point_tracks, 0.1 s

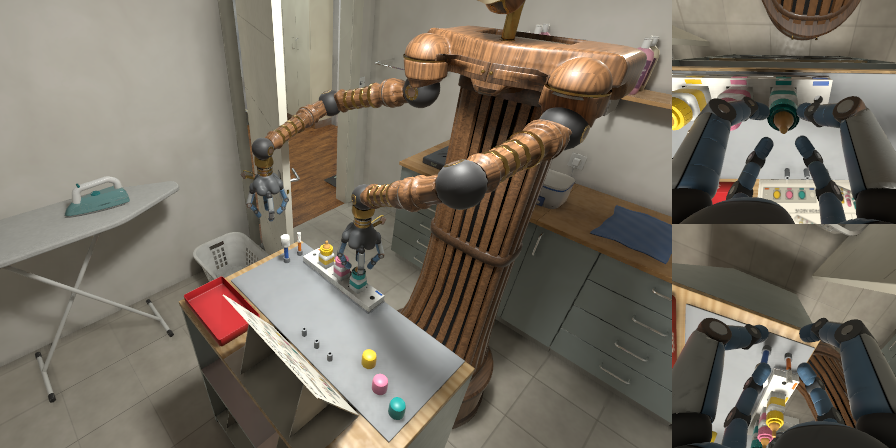R -279 -50 1575, -2 82 57, 95 -17 28, 62, tips 0 -41 179, 41 0 178, 0 41 179, -41 0 179. L 84 146 1364, -2 82 57, 100 3 -1, 54, tips 0 37 179, 38 -2 180, -1 -36 180, -34 2 178. Base. Camera 1058, 2 -82 -57
0: (265.6, 185.8, 1.506)
1: (258.1, 212.7, 1.563)
2: (277.7, 209.5, 1.586)
3: (0.000, -0.041, 0.179)
4: (0.041, 0.000, 0.178)
5: (0.000, 0.041, 0.179)
6: (-0.041, 0.000, 0.179)
10: (360.3, 236.8, 1.296)
11: (368.6, 263.7, 1.364)
12: (348.1, 263.1, 1.365)
13: (0.000, 0.037, 0.179)
14: (0.038, -0.002, 0.180)
15: (-0.001, -0.036, 0.180)
16: (-0.034, 0.002, 0.178)
base: (0.000, 0.000, 0.000)

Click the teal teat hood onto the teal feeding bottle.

0: (265.7, 185.8, 1.506)
1: (258.2, 212.6, 1.563)
2: (277.8, 209.5, 1.586)
5: (0.001, 0.041, 0.178)
6: (-0.041, 0.001, 0.178)
10: (363.0, 234.3, 1.252)
11: (372.8, 261.5, 1.324)
12: (349.1, 262.4, 1.317)
13: (0.000, 0.041, 0.178)
14: (0.042, 0.000, 0.179)
15: (0.000, -0.042, 0.179)
16: (-0.041, 0.001, 0.178)
base: (0.000, 0.000, 0.001)
